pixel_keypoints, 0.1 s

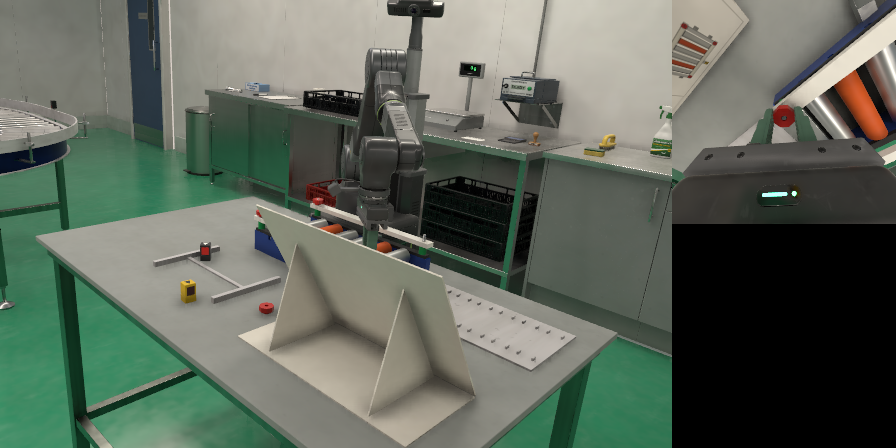R 74 64 1279, -6 95 31, -16 -32 94, 29. Base. Camera 569, 6 -95 -31

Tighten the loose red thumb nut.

R537464499530545503534536497 B500500500
